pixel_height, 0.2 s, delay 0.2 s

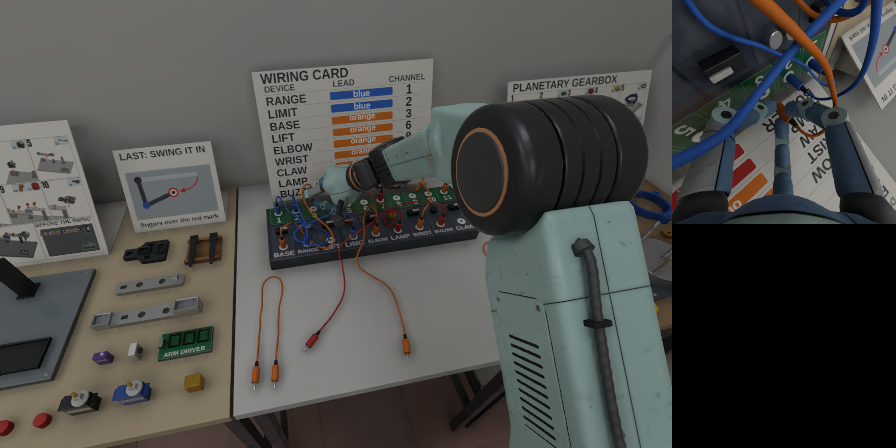R -53 516 595, -63 67 39, -56 -74 36, 13, tips 0 -19 146, 11 3 144, -12 4 144. Base. Camera 598, 0 72 70, 100 0 0

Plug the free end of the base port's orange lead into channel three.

R314198073496500501487t500500501i488500495m512499494
